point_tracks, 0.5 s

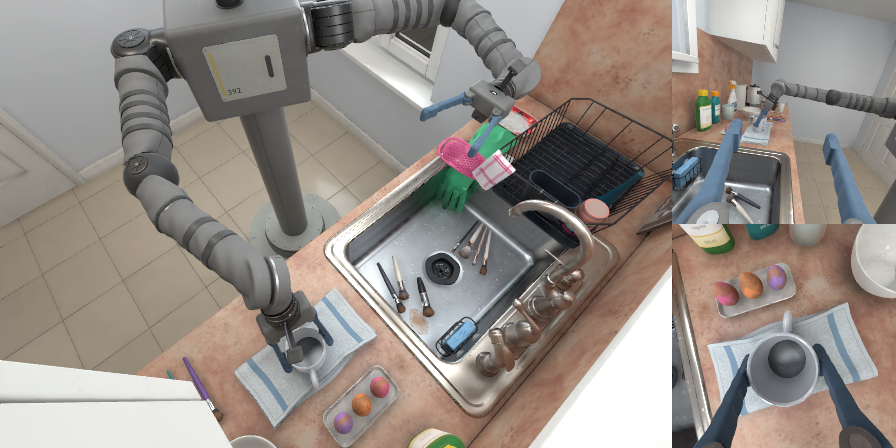R -63 272 718, 22 71 67, -85 48 -23, 86. L 248 -204 732, -76 58 -28, -64 -67 36, 124. Camera 1745, -2 -46 -89
0: (288.2, 320.8, 0.638)
1: (326.8, 335.6, 0.730)
2: (284.0, 363.4, 0.706)
10: (482.8, 104.2, 0.766)
11: (423.6, 112.3, 0.758)
12: (474.0, 149.8, 0.705)

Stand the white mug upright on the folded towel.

0: (288.3, 320.6, 0.640)
1: (333.4, 331.0, 0.737)
2: (277.0, 367.7, 0.705)
10: (482.7, 104.1, 0.765)
11: (423.5, 112.3, 0.758)
12: (473.9, 149.7, 0.705)
